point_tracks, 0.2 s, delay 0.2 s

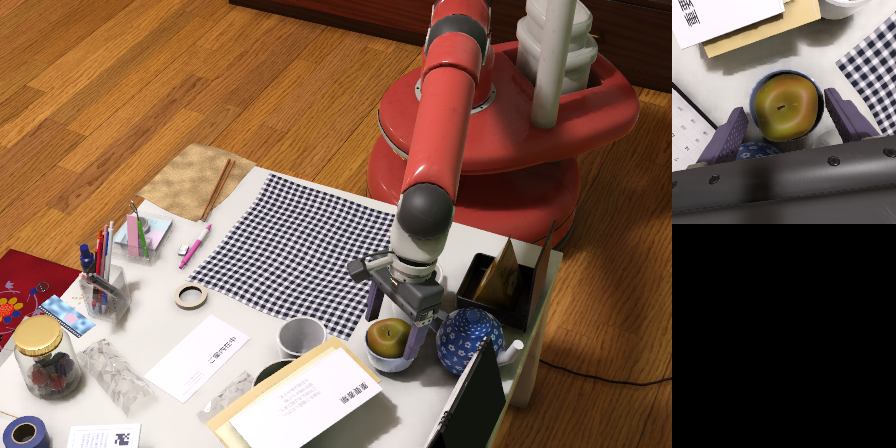R 83 161 1444, -17 80 57, -59 -55 59, 82. Camera 1188, -2 -72 -69
0: (408.0, 268.9, 1.375)
1: (412.3, 352.4, 1.414)
2: (370.0, 310.2, 1.474)

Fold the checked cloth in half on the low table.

0: (408.8, 265.0, 1.371)
1: (413.0, 348.8, 1.410)
2: (370.6, 306.7, 1.470)
